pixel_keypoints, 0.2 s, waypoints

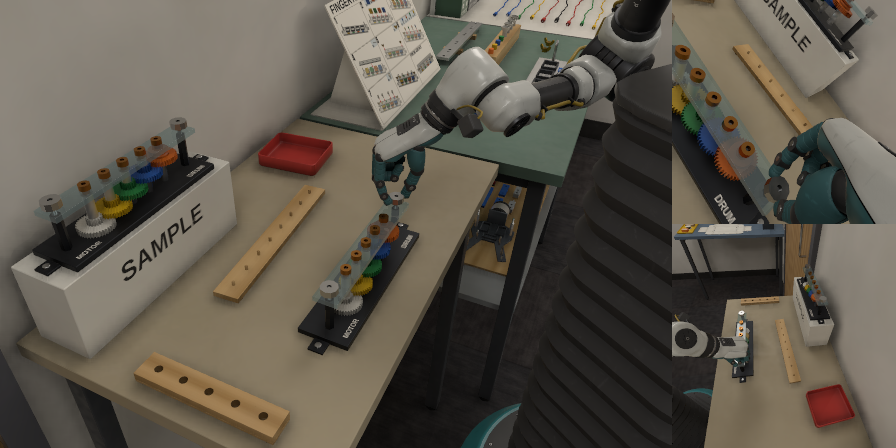R 98 -49 939, 0 80 59, -100 -1 2, 6, tips 5 31 125, 24 60 126, 7 44 73, -10 40 66, -21 40 60. Base. Camera 608, 0 -81 -59

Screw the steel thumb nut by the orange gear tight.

R563357501564455500552454500t512507498i493493497m500500499r500500499l500500500 B500500501
